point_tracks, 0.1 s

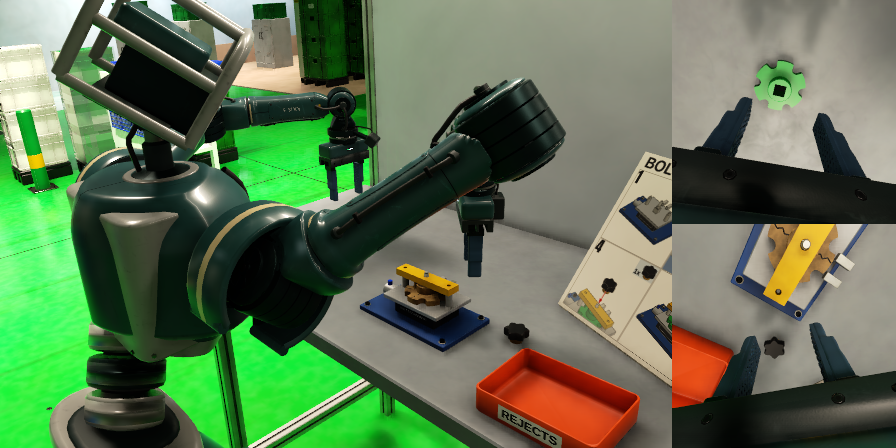R 222 60 957, 6 93 37, 10 -38 92, 50. L 24 -76 1378, 6 93 37, -80 27 -54, 62. Base. Camera 555, -6 -93 -37
0: (473.1, 190.1, 0.912)
1: (473.9, 269.7, 0.924)
2: (469.1, 250.9, 0.989)
10: (342.4, 140.5, 1.334)
11: (331.4, 194.8, 1.356)
12: (359.0, 186.4, 1.400)
base: (0.000, 0.000, 0.000)

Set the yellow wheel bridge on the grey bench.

0: (461.6, 186.8, 0.921)
1: (459.5, 265.6, 0.934)
2: (461.3, 247.3, 0.998)
10: (342.3, 140.4, 1.334)
11: (331.3, 194.8, 1.356)
12: (359.0, 186.4, 1.400)
